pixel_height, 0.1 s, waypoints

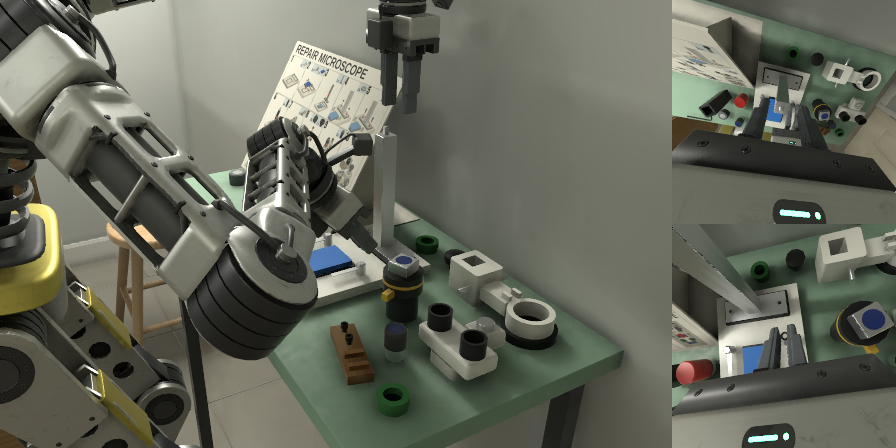R 36 414 778, 52 79 32, 52 0 -85, 11. L 87 233 864, 0 100 0, 48 0 -88, 40. Base. Camera 484, 0 44 90, 100 1 0

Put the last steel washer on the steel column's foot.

R390239055500506500498 L397100250500500500500 B500500500
